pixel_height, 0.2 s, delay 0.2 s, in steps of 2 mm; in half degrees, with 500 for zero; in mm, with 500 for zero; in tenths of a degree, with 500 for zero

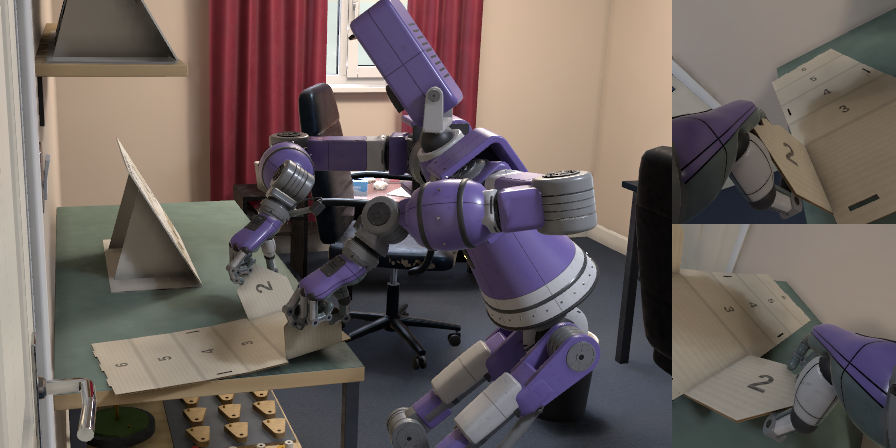R -152 576 1743, -4 100 0, -73 -3 -68, 26, tips 19 18 107, 16 75 108, 6 43 75, -10 40 67. L -18 567 1482, -6 99 11, 90 1 43, 27, tips 16 -19 106, 16 -78 108, 6 -44 73, -10 -40 66. Base. Camera 1460, 1 25 97, 100 -3 0

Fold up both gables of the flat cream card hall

R246284440497500502499t499501499i500500500m500500501r500500501 L314330445500500500499t499500501i500501499m500500500r500500500 B500500500
